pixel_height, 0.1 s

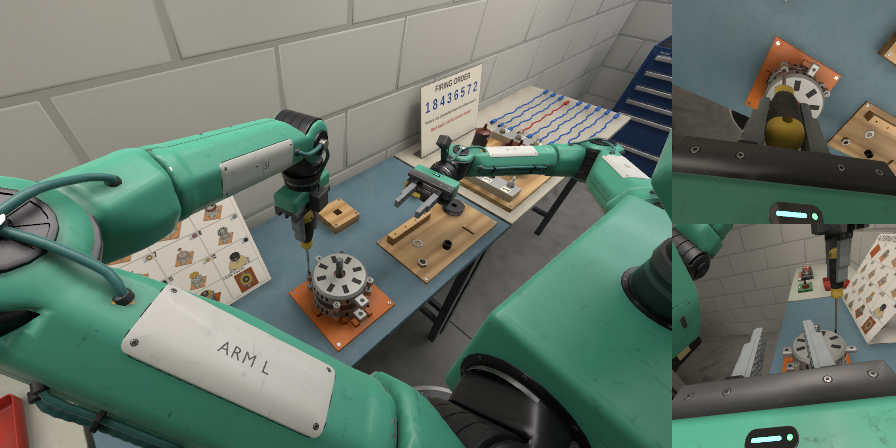R 166 462 514, -67 5 -74, -74 0 67, 42. L -57 460 441, 0 100 -1, 52 1 85, 31. Base. Camera 700, 1 71 70, 100 -1 0

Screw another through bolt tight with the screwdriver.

R408206238500500500500 L305230236500559499469 B500500500
